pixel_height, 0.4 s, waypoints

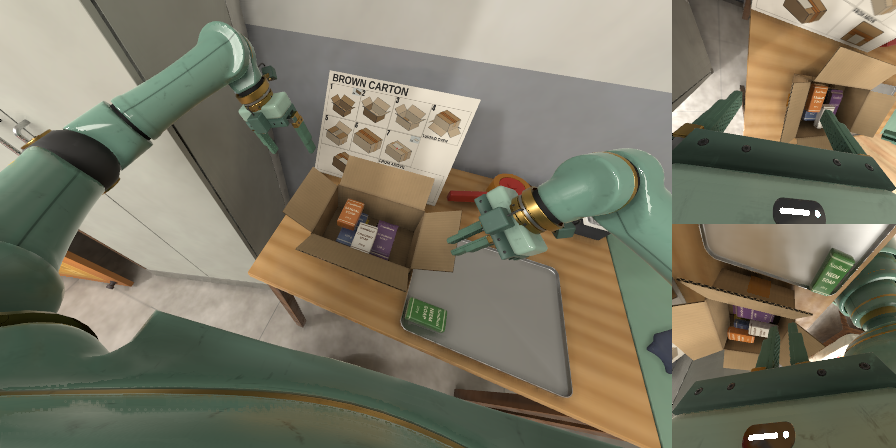R 236 398 216, -46 88 6, 13 13 -98, 14. L -110 366 468, 37 93 -1, 85 -34 -40, 110. Base. Camera 582, 0 83 55, 100 0 0

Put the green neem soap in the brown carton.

R470287140492541520500 L290146217500500500500 B500500501
